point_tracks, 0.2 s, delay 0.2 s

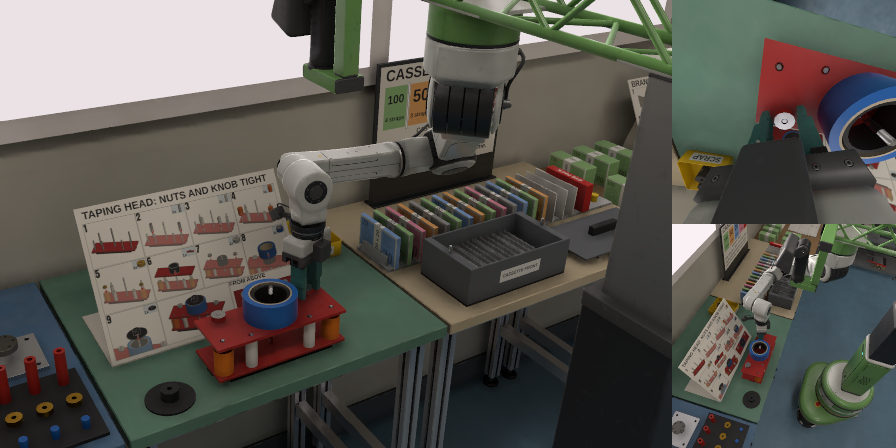R -59 126 1574, -3 89 46, -57 36 -74, 36. Base. Camera 931, 4 -89 -46
0: (306.3, 233.1, 1.519)
1: (313.5, 280.6, 1.595)
2: (296.6, 292.5, 1.554)
base: (0.000, 0.000, 0.000)

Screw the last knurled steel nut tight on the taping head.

0: (306.3, 232.7, 1.519)
1: (300.8, 279.3, 1.597)
2: (309.8, 293.6, 1.551)
base: (0.000, 0.000, -0.001)
